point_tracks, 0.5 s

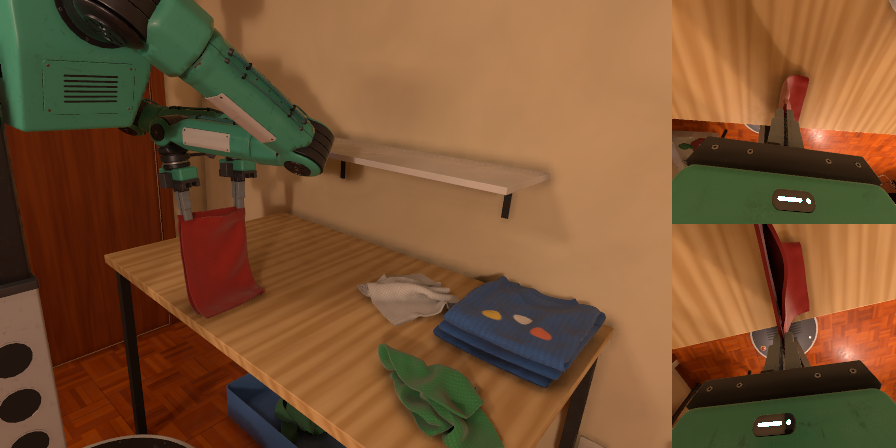R -374 -22 1121, 10 96 26, 71 12 -69, 4. L -266 -56 1231, 0 98 19, 72 13 -68, 3. Base. Camera 584, 4 -95 -32
0: (176.2, 166.5, 1.090)
1: (183.1, 213.7, 1.129)
2: (187.8, 214.7, 1.113)
10: (236.1, 158.6, 1.209)
11: (240.4, 203.2, 1.224)
12: (235.6, 202.3, 1.239)
base: (0.000, 0.000, 0.000)

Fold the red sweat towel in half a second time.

0: (169.0, 181.1, 1.132)
1: (176.2, 226.2, 1.171)
2: (180.1, 227.1, 1.156)
10: (226.7, 172.1, 1.251)
11: (231.1, 214.9, 1.266)
12: (226.9, 214.1, 1.281)
